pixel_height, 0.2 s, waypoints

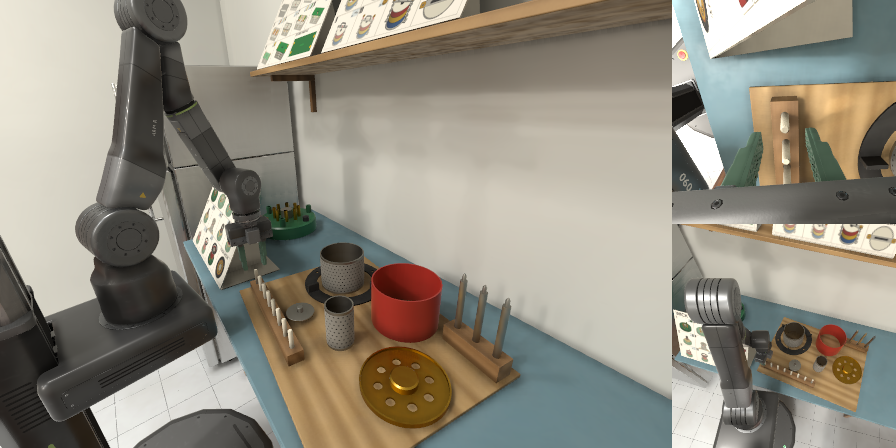R -243 416 742, 0 100 0, 86 0 51, 42. Base. Camera 520, -2 39 92, 100 4 0

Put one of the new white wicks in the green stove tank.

R253262103500501500482 B500499500
